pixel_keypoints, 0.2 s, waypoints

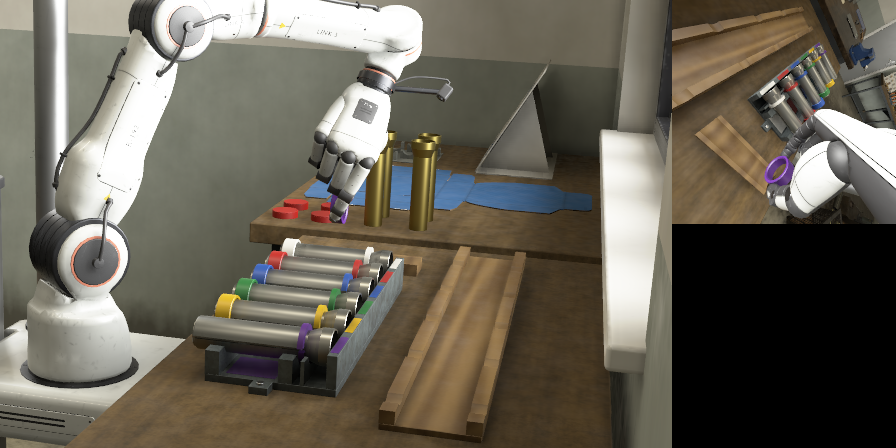R 9 -37 1879, -32 79 52, -21 48 -85, 30, tips 21 32 177, 21 102 178, 9 64 89, -14 61 80, -31 60 72. Camera 495, 5 -97 -23

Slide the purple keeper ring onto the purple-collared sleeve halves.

R522367481501450478495465484t501512498i502488498m500500500r500500500l501499500
